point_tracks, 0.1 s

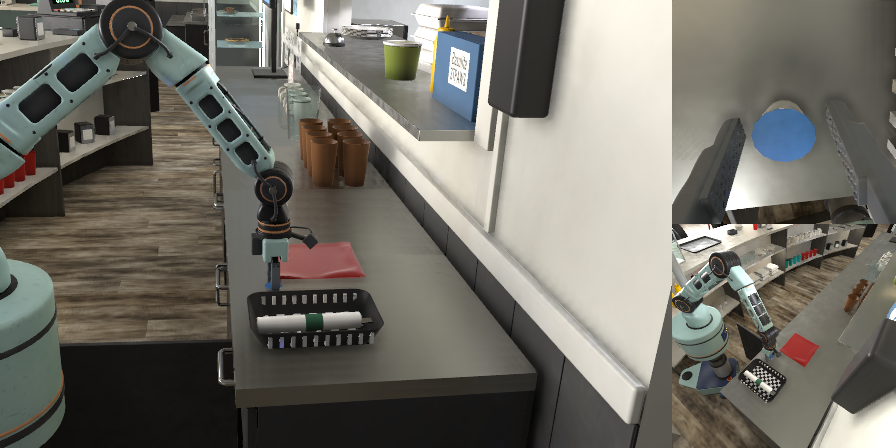R -128 139 1451, -4 94 34, 19 34 -92, 53. Camera 642, 4 -94 -34
0: (273.0, 236.2, 1.410)
1: (270.4, 283.6, 1.485)
2: (274.3, 299.0, 1.418)

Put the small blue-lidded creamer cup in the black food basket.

0: (272.7, 236.3, 1.410)
1: (270.8, 286.3, 1.473)
2: (273.4, 296.4, 1.429)
